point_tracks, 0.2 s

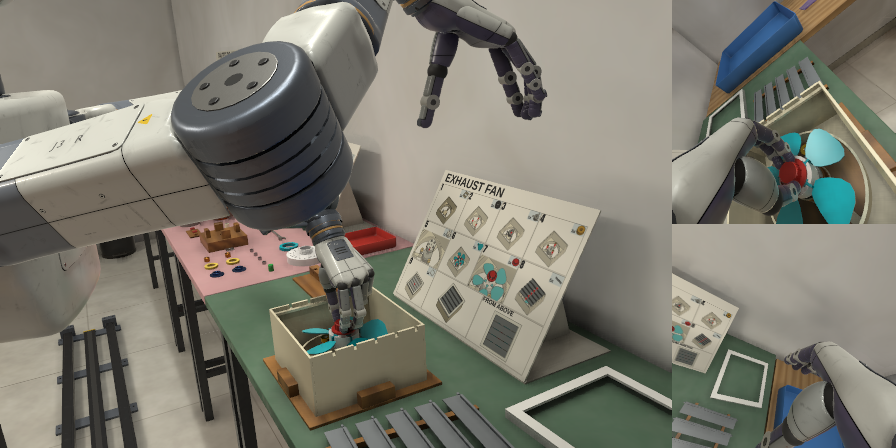R 159 -129 667, 8 95 29, 98 -13 14, 96, tips 15 -12 123, 21 106 124, 4 106 125, -13 107 122, -28 104 102. L 12 164 986, 9 95 29, -48 -22 85, 21, tips 16 -28 124, 24 -63 125, 6 -64 124, -10 -42 57, -22 -41 51. Base. Camera 1346, -8 -95 -29
0: (472.2, 0.2, 0.632)
1: (425.2, 116.4, 0.659)
2: (520.6, 106.2, 0.676)
3: (0.015, -0.012, 0.123)
4: (0.021, 0.106, 0.124)
5: (0.004, 0.106, 0.125)
6: (-0.013, 0.107, 0.122)
7: (-0.028, 0.104, 0.102)
10: (336.3, 253.2, 0.951)
11: (336.5, 315.0, 1.004)
12: (348.2, 323.7, 0.969)
13: (0.016, -0.028, 0.124)
14: (0.024, -0.063, 0.125)
15: (0.006, -0.064, 0.124)
16: (-0.010, -0.042, 0.057)
17: (-0.022, -0.041, 0.051)
base: (0.000, 0.000, 0.000)

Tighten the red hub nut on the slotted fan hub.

0: (472.3, 0.8, 0.634)
1: (425.4, 116.7, 0.660)
2: (520.6, 106.5, 0.677)
10: (336.9, 253.2, 0.951)
11: (341.1, 316.1, 0.998)
12: (344.6, 322.6, 0.974)
13: (0.015, -0.041, 0.120)
14: (0.023, -0.056, 0.123)
15: (0.006, -0.059, 0.123)
16: (-0.010, -0.042, 0.056)
17: (-0.021, -0.041, 0.051)
